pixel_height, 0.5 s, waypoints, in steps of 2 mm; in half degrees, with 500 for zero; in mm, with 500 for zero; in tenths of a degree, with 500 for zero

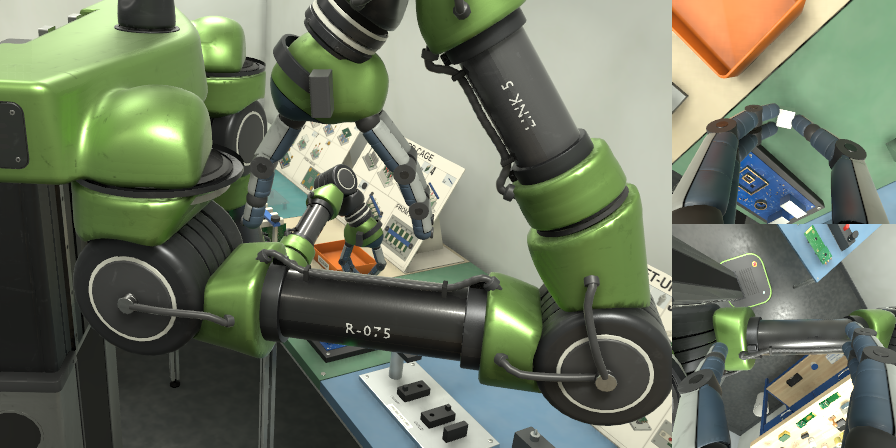R 14 228 543, 11 99 8, 99 -10 -14, 126, tips 0 -74 146, 12 74 147, -12 74 147. L 106 759 1442, 3 100 8, 95 0 -30, 13, tips 0 17 146, 12 -13 147, -12 -14 147. Base. Camera 1661, 2 40 92, 100 -6 0

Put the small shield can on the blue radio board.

R334213716500500500500t500500500 L346274462518458497487t500495499i500504499m500504499 B500500500
